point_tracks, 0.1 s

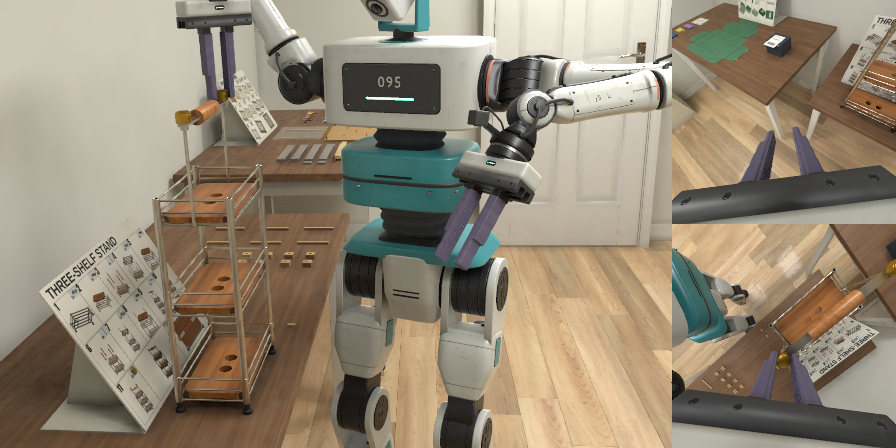R -215 -247 1398, 4 95 31, -82 20 -53, 24. L 178 49 1137, -49 87 -12, -60 -23 77, 32. Base. Camera 729, -4 -95 -31
0: (214.2, 24.5, 1.361)
1: (230.4, 89.5, 1.410)
2: (208.9, 92.2, 1.387)
10: (488.7, 187.4, 1.152)
11: (440.1, 251.0, 1.157)
12: (464.9, 259.9, 1.117)
base: (0.000, 0.000, 0.000)

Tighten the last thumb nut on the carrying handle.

0: (214.1, 24.5, 1.361)
1: (233.7, 89.1, 1.414)
2: (205.4, 92.6, 1.383)
10: (488.5, 187.4, 1.152)
11: (440.0, 251.0, 1.157)
12: (464.7, 259.9, 1.117)
